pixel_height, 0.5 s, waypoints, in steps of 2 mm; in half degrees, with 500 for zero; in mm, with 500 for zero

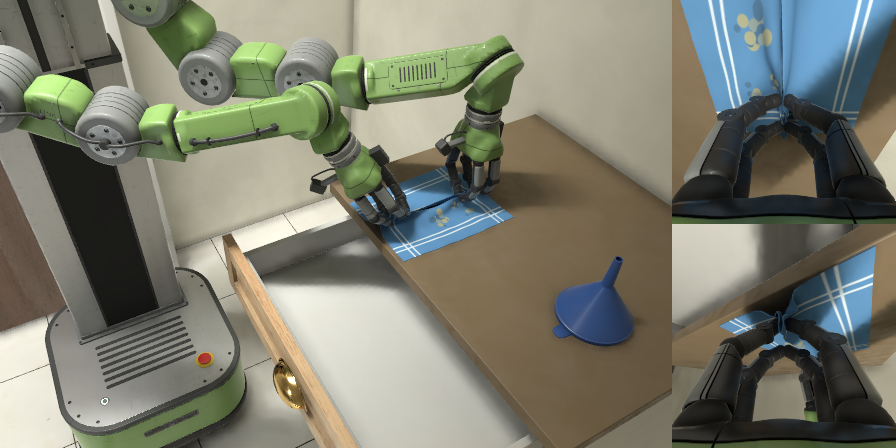R 105 687 784, 57 82 -1, 2 0 100, 0, tips 18 -7 147, 18 7 148, -18 5 147, -18 -4 147. L 249 699 864, 0 100 0, -49 0 87, 0, tips 18 6 147, 18 -10 147, -18 -8 147, -18 7 147. Camera 1544, 0 67 74, 100 0 0

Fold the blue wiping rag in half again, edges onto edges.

R397203442500500500500t500517492i500475487m500477488r500523487 L472177438500500500501t500471480i500543469m500542468r500459469
